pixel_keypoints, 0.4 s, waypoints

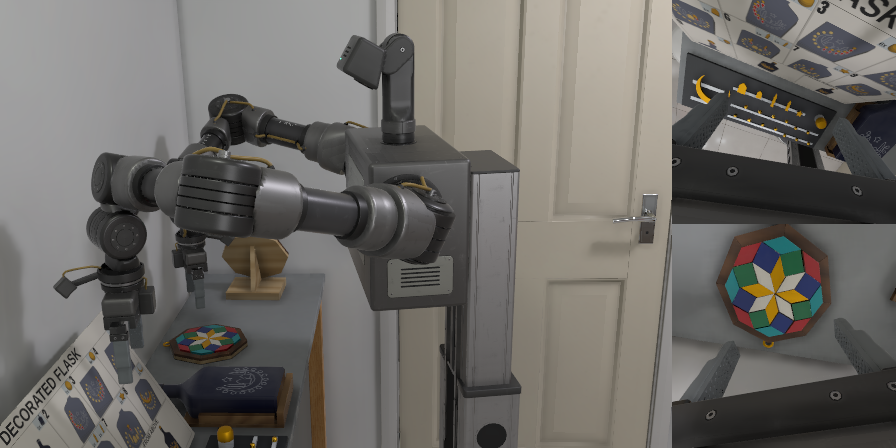R -328 166 1785, 2 96 29, 36 27 -90, 99. L -322 210 1201, 3 96 29, -10 -29 95, 110. Base. Camera 814, -3 -96 -29

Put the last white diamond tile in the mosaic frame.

R356503492355565493365589492 L288591500 B500500499
